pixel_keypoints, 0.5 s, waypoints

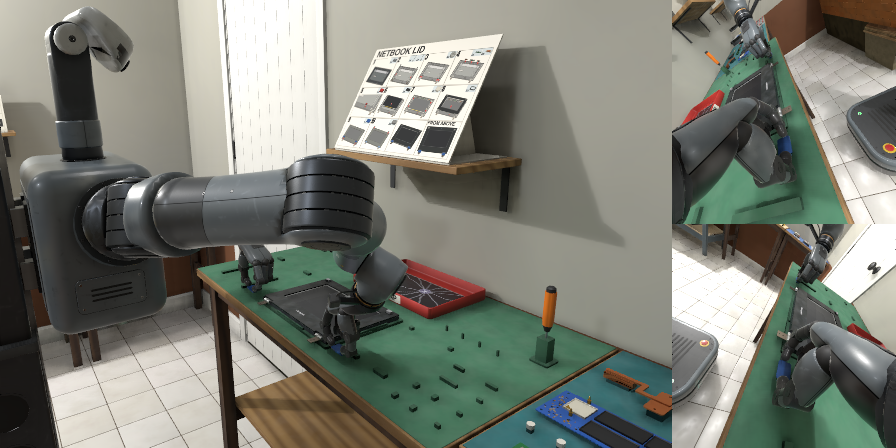R 6 247 980, -8 97 24, -42 -25 87, 12, tips 16 26 108, 26 65 109, 6 44 70, -13 40 62. L -215 169 1295, -3 98 18, -70 -15 70, 12, tips 17 -26 108, 26 -65 110, 6 -44 71, -13 -40 64. Base. Camera 502, -2 -97 -25

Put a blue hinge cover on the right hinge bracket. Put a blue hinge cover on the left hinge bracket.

R488575555486659559482652548t502511496i499488494m500500496r500500496 L429530451427599449432601455t500495498i499508496m500500497r500499497 B500500500
